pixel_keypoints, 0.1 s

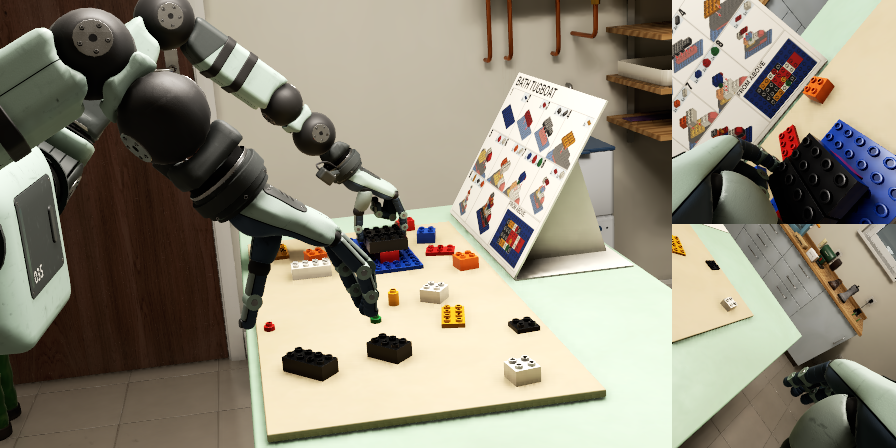R -26 71 784, 8 96 27, 97 -14 20, 81, tips 13 -10 103, 18 89 104, 3 89 105, -11 90 102. L 76 15 1546, 8 96 27, -98 12 -13, 40, tips 13 -4 105, 12 -75 106, 5 -38 53, -9 -37 47. Base. Camera 490, -8 -96 -27

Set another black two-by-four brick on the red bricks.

R456418500 L539408500526516500563510500t500501500i500499500m500500500r500500500 B500500500
